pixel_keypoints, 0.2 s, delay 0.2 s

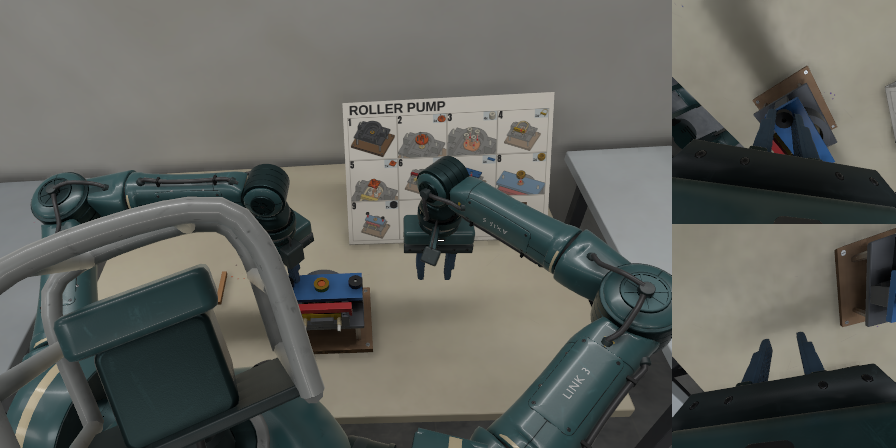R 174 84 900, 7 71 70, -100 1 10, 35. L -86 99 886, 8 71 70, 71 -53 47, 23. Base. Camera 814, -7 -71 -70

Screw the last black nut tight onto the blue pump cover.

R601498500 L439513500460583488439585512 B500500500
